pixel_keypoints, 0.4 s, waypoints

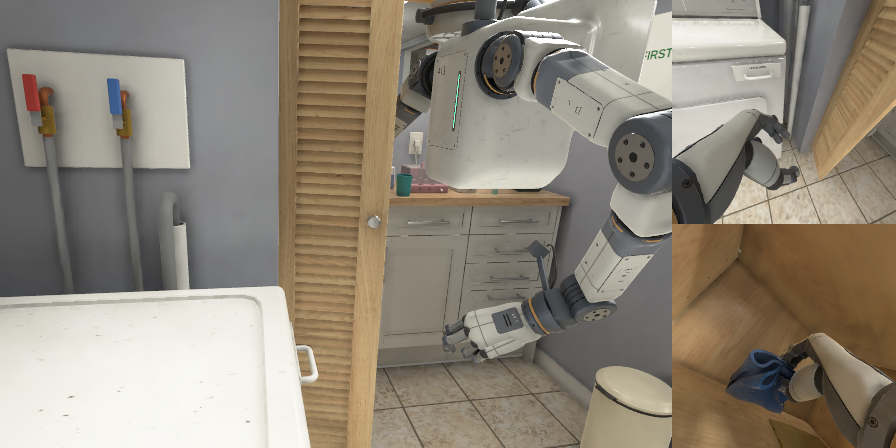R -385 -280 1146, -90 43 10, -44 -86 -25, 7, tips 16 39 123, 23 61 125, 6 61 126, -10 43 56, -22 42 51. L 238 214 749, -14 60 79, 98 -2 19, 45, tips 15 -17 124, 24 -77 125, 6 -77 125, -10 -40 66, -21 -39 60. Camera 1256, 4 -96 -26

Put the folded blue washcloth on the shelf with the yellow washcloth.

R399345514362375510359365512t500510497i499492497m500492496r499500500l500500501 L658632500644671499613676501t500501500i500500500m500499500r500500500l499500500
